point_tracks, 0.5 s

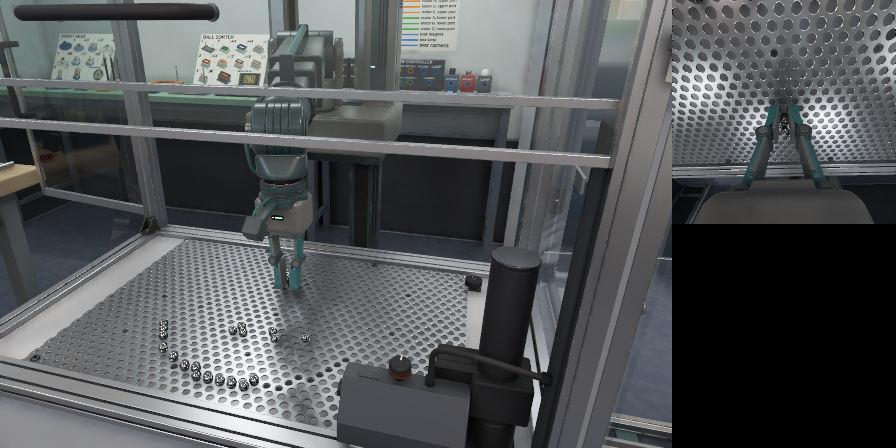R -73 82 724, 1 92 39, -96 -10 26, 11. Camera 382, 0 -92 -39
0: (283.2, 203.3, 0.678)
1: (296.6, 278.2, 0.720)
2: (277.7, 275.6, 0.728)

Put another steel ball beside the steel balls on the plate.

0: (283.3, 205.3, 0.679)
1: (299.2, 280.3, 0.721)
2: (275.4, 276.9, 0.731)
